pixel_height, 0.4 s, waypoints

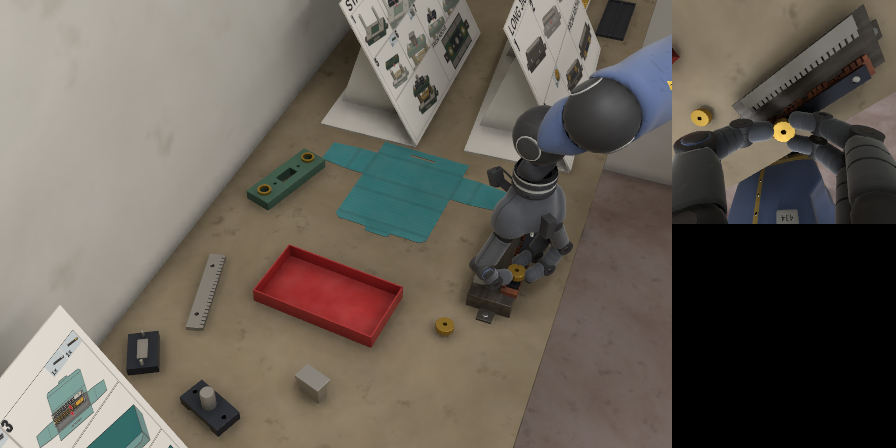R 257 941 866, 0 100 0, 89 0 46, 15, tips 0 -23 159, 15 15 160, -15 15 160. Base. Camera 987, -1 69 72, 100 1 0

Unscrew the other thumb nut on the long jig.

R515275046500433500485t500511495i500491496m500492496 B500500500
